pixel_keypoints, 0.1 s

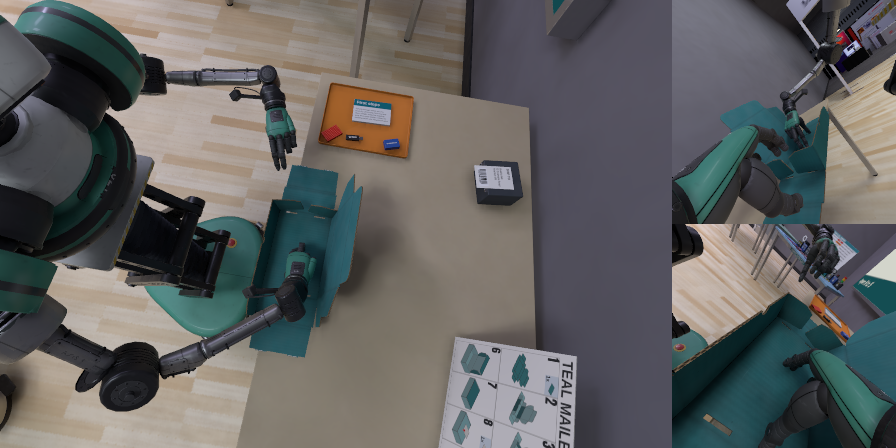R -111 130 969, -3 28 96, 9 -96 28, 96, tips 15 -17 120, 24 104 125, 6 107 125, -10 40 66, -21 39 60. L -161 -185 969, 7 81 58, -21 -56 80, 63, tips 15 -8 125, 23 -86 125, 6 -86 125, -10 -40 66, -21 -39 60. Base. Camera 1756, 5 -33 -94

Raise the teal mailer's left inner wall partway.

R457556516457599509462541514t501501501i500502499m501493502r500500500l501500500 L439337558443395534442404536t500500500i500500500m499500500r500500500l500500500 B500500500
